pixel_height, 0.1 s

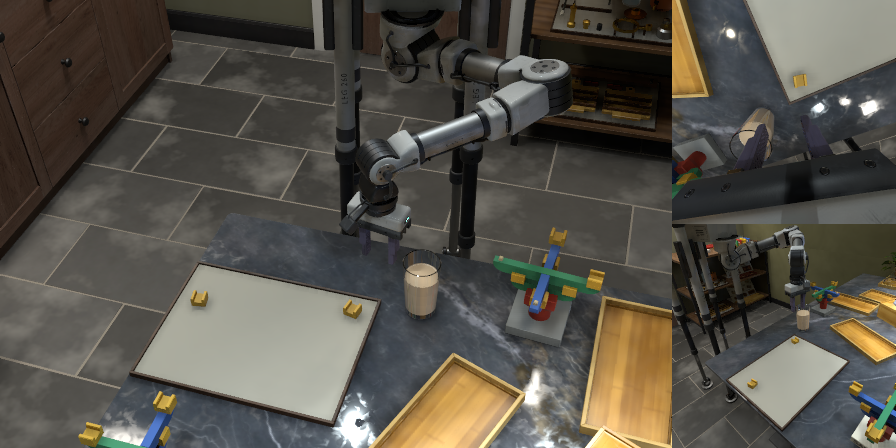R 35 1185 1205, 0 100 0, -88 0 48, 46. Base. Camera 1358, -3 68 74, 100 4 0

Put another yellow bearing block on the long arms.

R359267136500502500500 B500500500
